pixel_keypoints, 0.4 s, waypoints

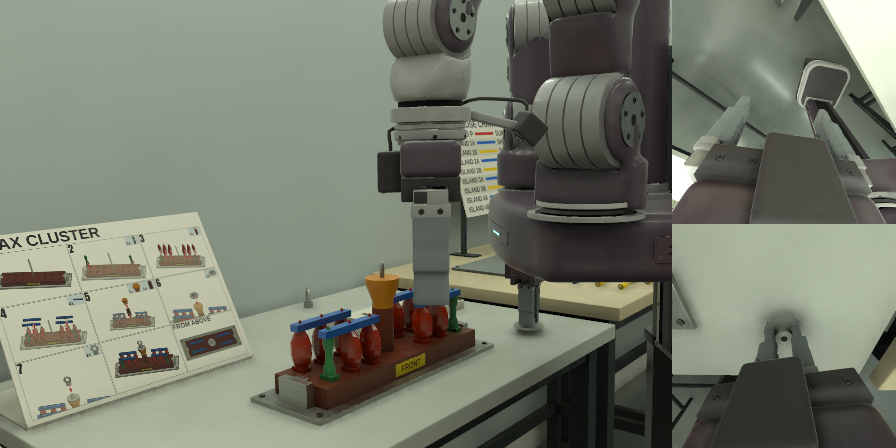R 388 188 1423, 2 99 12, 52 -11 85, 23. L 86 48 637, 2 99 13, 13 -13 98, 94. Base. Camera 1222, -3 -99 -12

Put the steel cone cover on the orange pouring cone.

R669498500666588503671584497 L593379499 B500500500
